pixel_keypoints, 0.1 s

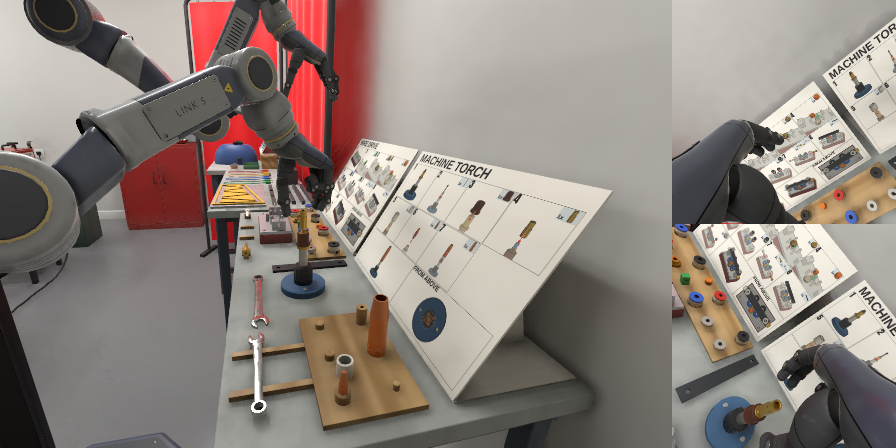R -61 -33 590, -3 95 31, 72 -20 67, 59, tips 15 10 124, 24 84 125, 6 84 125, -10 40 66, -22 39 59. L -62 -311 759, -4 95 31, -97 4 -23, 96, tips 15 12 123, 21 -106 124, 4 -106 125, -13 -107 122, -28 -104 102. Base. Camera 328, 4 -95 -32

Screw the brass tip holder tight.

R468372500450477491482465509t500499500i500502500m500502500r500500500l500500499 L474221500 B500500500
